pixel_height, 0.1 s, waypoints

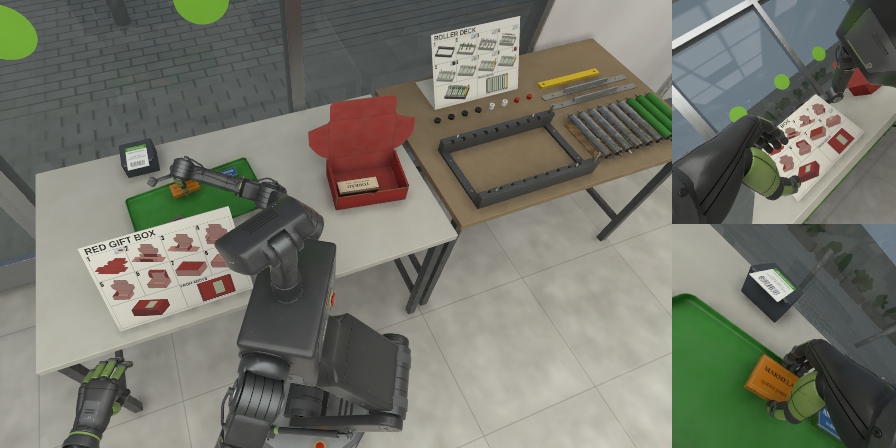R -535 1279 1014, -1 100 2, -48 -2 88, 51, tips 16 13 125, 21 79 125, 4 79 125, -13 79 121, -28 76 109. L -457 1036 260, 2 79 62, -3 62 -79, 51, tips 15 -14 124, 21 -79 125, 4 -80 125, -12 -80 122, -28 -82 109. Base. Camera 1319, 2 83 55, 100 -2 0

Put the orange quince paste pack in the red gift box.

R179176089500500500485t500518498i500490499m500495499r500497500l500500500 L125378282500500500501t500500500i500500500m500500500r500500500l500500500 B500500500
